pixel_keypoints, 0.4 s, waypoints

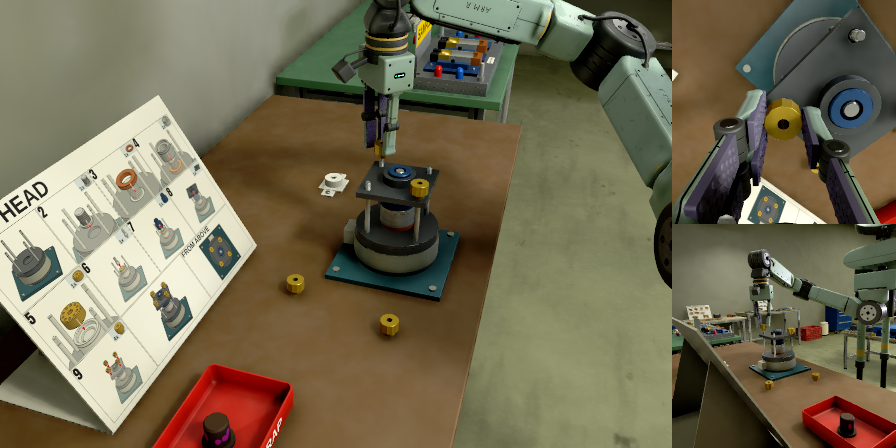R 76 -136 1019, 1 84 55, 43 49 -76, 26. Base. Camera 643, -1 -84 -55

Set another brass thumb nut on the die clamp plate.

R548275506540375502551388510 B500500500
